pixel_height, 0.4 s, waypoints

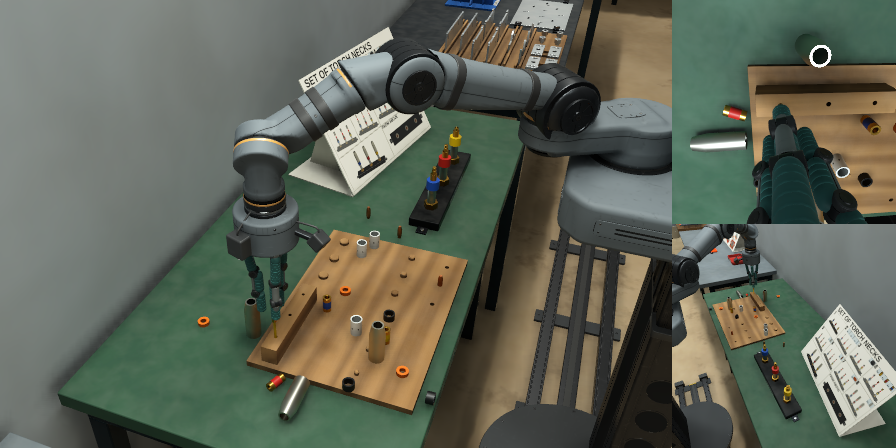R -107 772 854, 0 100 0, -37 0 93, 21. Base. Camera 892, 0 58 82, 100 0 0

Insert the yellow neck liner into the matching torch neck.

R273315095500500500499
